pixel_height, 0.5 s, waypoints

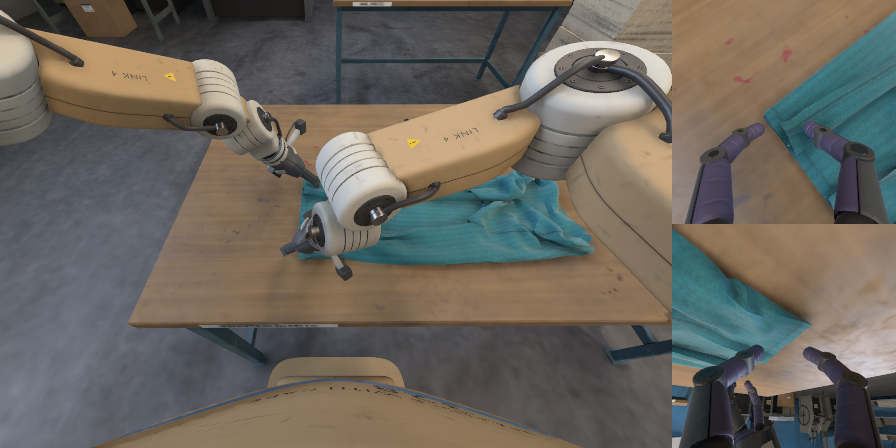R -64 442 283, -32 83 45, -82 0 -58, 46, tips 0 -32 146, 0 31 147. L -76 442 459, 29 87 41, 82 0 -57, 45, tips 0 31 146, 0 -31 147. Base. Head 0 54. Camera 482, 0 81 59, 100 0 0

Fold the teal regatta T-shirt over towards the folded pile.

R303240020500500500499t500500500i500500500 L306182020500500500499t500500500i500500500 E500500
